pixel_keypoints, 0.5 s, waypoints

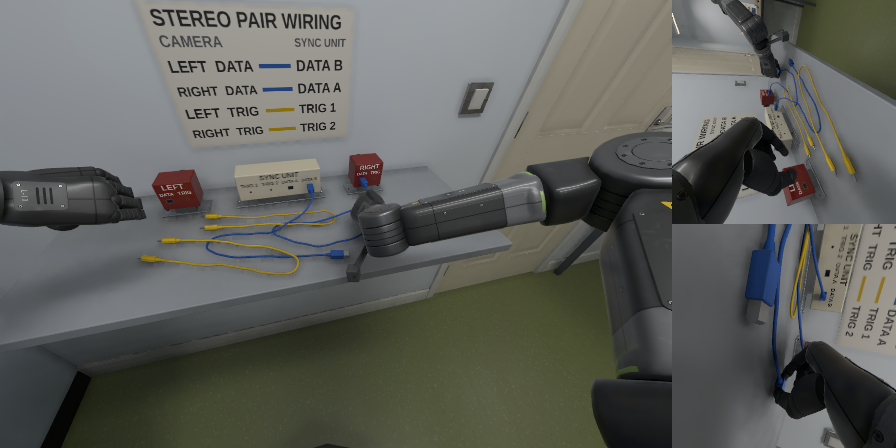R 110 -8 602, 58 11 81, -67 -50 55, 1, tips 15 35 122, 16 60 124, 7 43 68, -10 40 60, -21 40 54. L -349 -12 400, -19 8 98, -97 15 -20, 10, tips 15 -29 124, 15 -65 125, 6 -44 74, -10 -40 66, -22 -39 60. Base. Camera 395, 3 -76 -65

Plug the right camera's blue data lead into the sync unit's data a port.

R519478486546492491542488484t503518493i504479492m500501496r500501496l500501497 L223470501278490500302485502t500500500i499499501m500500500r500500500l500500500 B500500500
